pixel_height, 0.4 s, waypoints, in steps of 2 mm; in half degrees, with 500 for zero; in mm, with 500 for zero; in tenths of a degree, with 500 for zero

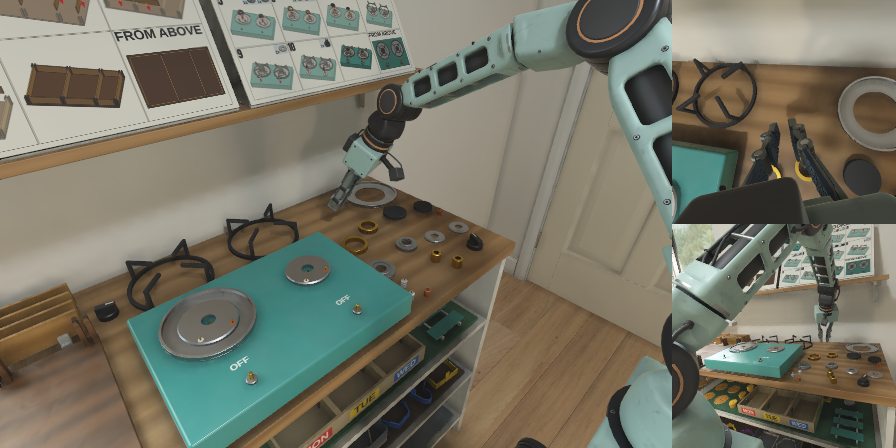R -4 436 798, -43 87 24, 49 1 87, 18. Base. Camera 1291, -1 53 85, 100 2 0

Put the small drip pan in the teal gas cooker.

R355190414501511500500 B500500500
